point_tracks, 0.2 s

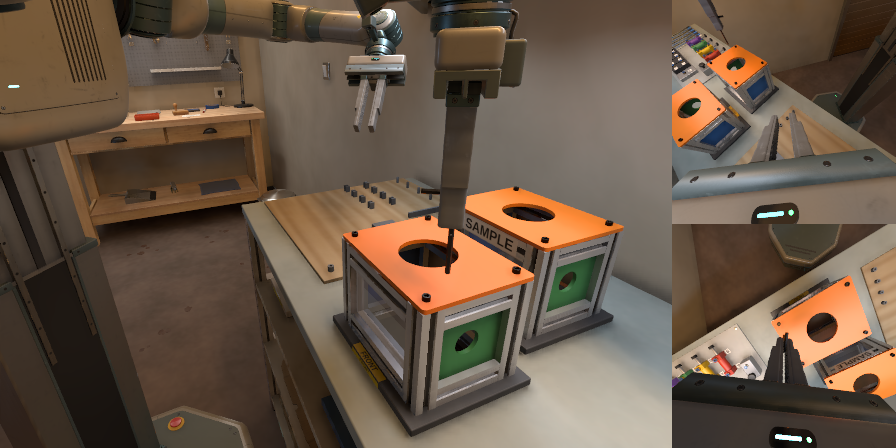R 117 -11 391, 3 91 40, 27 -40 88, 4. L 61 -209 810, -20 92 -32, -95 -10 30, 20. Base. Camera 422, -3 -91 -41
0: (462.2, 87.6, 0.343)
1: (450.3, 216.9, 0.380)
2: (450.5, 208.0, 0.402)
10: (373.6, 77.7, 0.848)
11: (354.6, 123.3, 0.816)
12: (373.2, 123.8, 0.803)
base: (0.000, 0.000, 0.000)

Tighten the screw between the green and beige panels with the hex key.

0: (476.6, 84.2, 0.347)
1: (469.4, 211.1, 0.387)
2: (458.0, 204.4, 0.405)
10: (373.5, 77.6, 0.848)
11: (354.5, 123.2, 0.816)
12: (373.1, 123.7, 0.803)
